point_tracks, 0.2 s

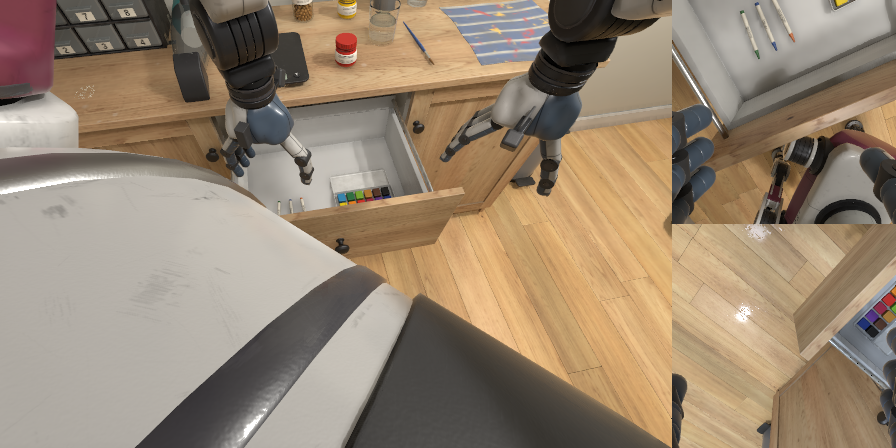R 251 -92 490, 0 51 86, -83 -49 28, 126, tips 0 -75 145, 23 74 147, 0 74 147, -23 74 147. L -109 -98 542, 0 50 87, 95 28 -15, 98, tips 0 61 146, 23 -54 147, 0 -54 147, -23 -54 147. Head 34 60. Camera 729, 0 -50 -86
0: (539.6, 98.5, 0.387)
1: (544.0, 184.9, 0.469)
2: (452.7, 144.3, 0.511)
3: (0.000, -0.075, 0.145)
4: (0.023, 0.074, 0.147)
5: (0.000, 0.074, 0.147)
6: (-0.023, 0.074, 0.147)
10: (257.0, 110.2, 0.438)
11: (303.6, 175.0, 0.533)
12: (241.0, 158.1, 0.552)
13: (0.000, 0.061, 0.146)
14: (0.023, -0.054, 0.147)
15: (0.000, -0.054, 0.147)
16: (-0.023, -0.054, 0.147)
head: (0.600, 1.042)

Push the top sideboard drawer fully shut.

0: (539.7, 98.4, 0.386)
1: (544.0, 184.9, 0.469)
2: (452.7, 144.2, 0.511)
10: (285.6, 141.1, 0.441)
11: (324.2, 193.8, 0.543)
12: (266.9, 185.5, 0.551)
13: (0.000, 0.054, 0.146)
14: (0.023, -0.043, 0.147)
15: (0.000, -0.043, 0.147)
16: (-0.023, -0.043, 0.147)
head: (0.602, 1.042)
